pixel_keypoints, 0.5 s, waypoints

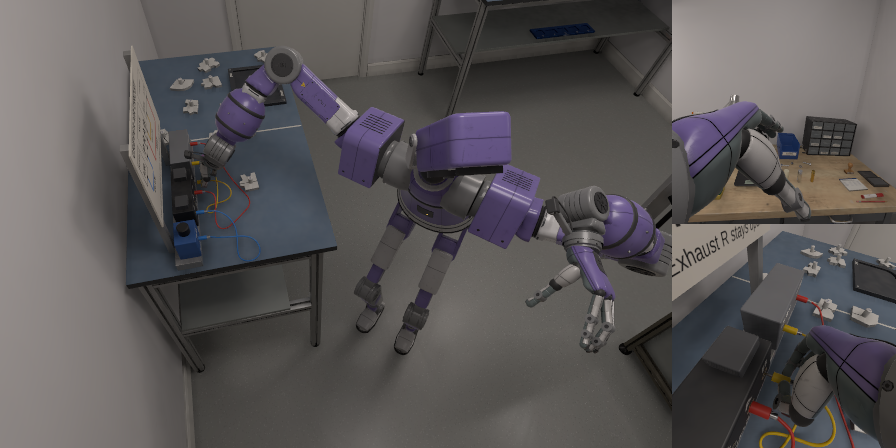R -422 -128 1442, -32 77 56, -23 -63 74, 0, tips 18 35 105, 19 56 108, 6 45 62, -10 43 56. L 384 167 783, -56 82 15, -42 -43 79, 96, tips 15 12 123, 21 -106 124, 4 -106 125, -13 -107 122. Base. Camera 1172, 4 -58 -81

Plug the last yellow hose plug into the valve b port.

R368394493362442499363439494t502517490i504483488m500499501r500499501 L764560500
